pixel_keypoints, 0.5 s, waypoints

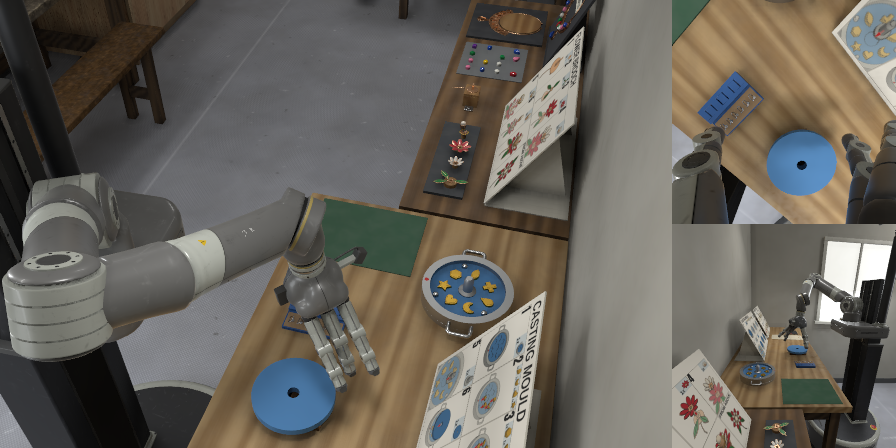R -18 186 1266, 15 68 71, 44 60 -67, 152, tips 0 -93 176, 30 125 157, 0 91 178, -30 123 158. Camera 1122, -1 -72 -69

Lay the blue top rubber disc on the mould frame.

R450659472435670472476781472i500500501m500500500r500502498
